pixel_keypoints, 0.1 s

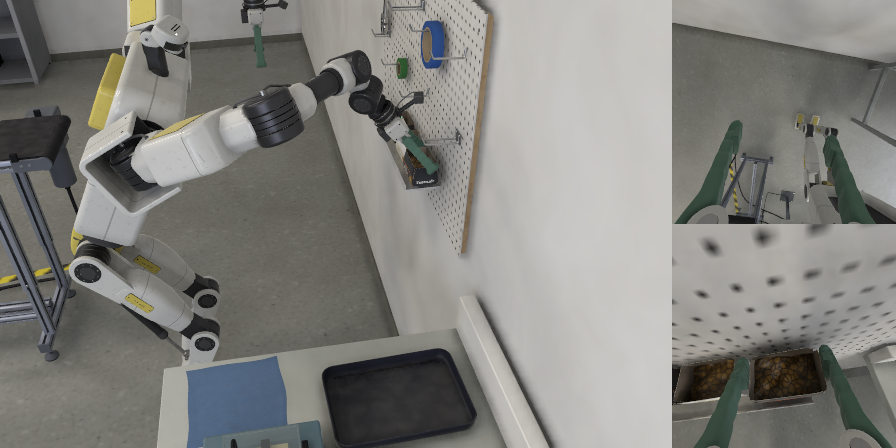R 236 -180 1624, 66 54 52, 15 58 -80, 106. L -250 -552 2016, 3 80 60, 15 59 -80, 124. Camera 1152, -3 -80 -59

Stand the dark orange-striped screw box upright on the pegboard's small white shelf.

R564359506585386501596416510 L420194500425261500422237500
